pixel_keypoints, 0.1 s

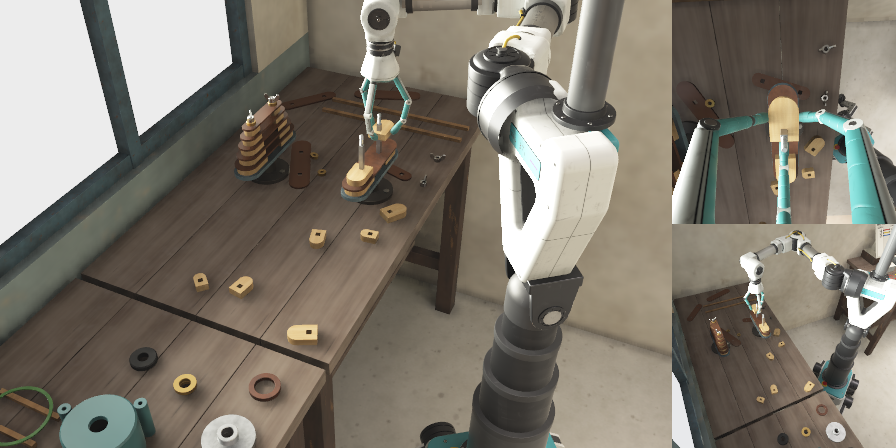R 104 -221 1716, 4 78 63, 53 52 -67, 46, tips 0 -31 199, 27 15 199, -23 13 198. Base. Camera 1051, -3 -78 -63

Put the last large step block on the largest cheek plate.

R543312513537371509549385515t500505499i494493498m501499500 B500500500
